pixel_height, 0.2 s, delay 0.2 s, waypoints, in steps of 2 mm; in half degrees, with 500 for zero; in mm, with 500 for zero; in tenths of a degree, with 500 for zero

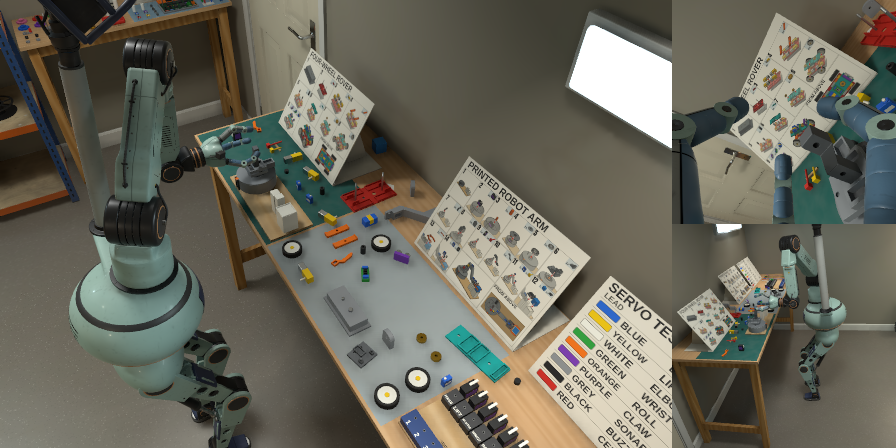R -266 967 1341, 88 1 47, -2 100 0, 68, tips 0 -43 147, 36 20 147, -36 20 147. Base. Camera 2008, -1 70 71, 100 1 0

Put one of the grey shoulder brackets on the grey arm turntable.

R265139539495521500501t500500500i501501500m500500500 B500500500
